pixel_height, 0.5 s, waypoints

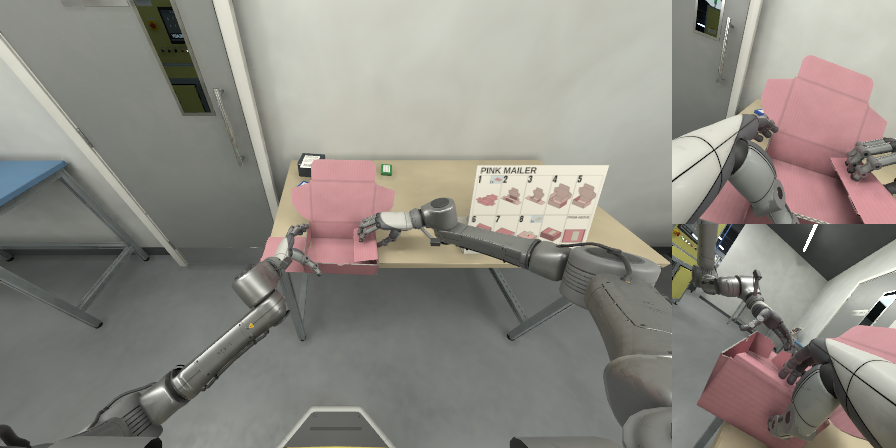R 118 571 489, -48 88 4, -88 -48 7, 53, tips 13 16 134, 25 85 136, 6 86 135, -11 86 131. L -66 554 444, 75 55 36, 35 13 -93, 104, tips 6 32 120, 25 -133 120, 7 -133 121, -11 -134 117. Base. Head 0 45. Camera 637, 0 71 71, 100 0 0

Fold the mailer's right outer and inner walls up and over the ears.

R371242058499500497493t500500500i501500499m501488498r500500500 L326244071500500501500t500500501i500500500m500500500r500500500 B500500500 E499499
